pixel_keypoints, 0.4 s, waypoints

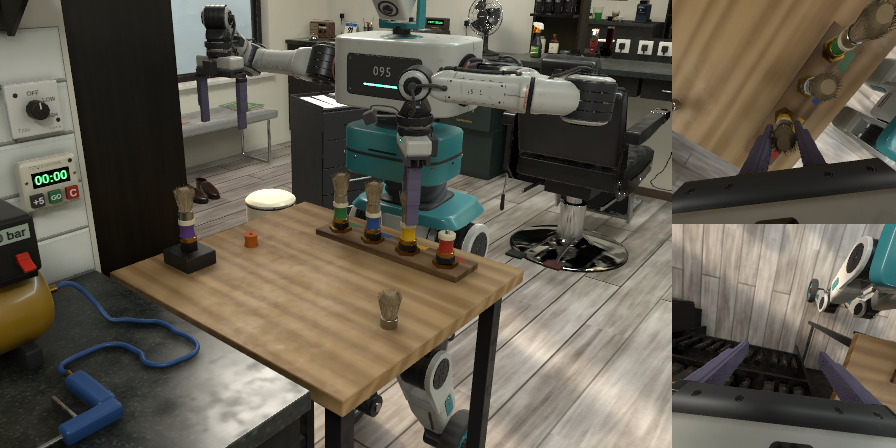R -296 -272 1653, 0 93 37, 80 23 -56, 128. L 147 -19 1252, 0 93 37, -4 -37 93, 38. Base. Camera 542, 0 -93 -37

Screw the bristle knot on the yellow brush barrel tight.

R384276500 L575398500569475506575495494
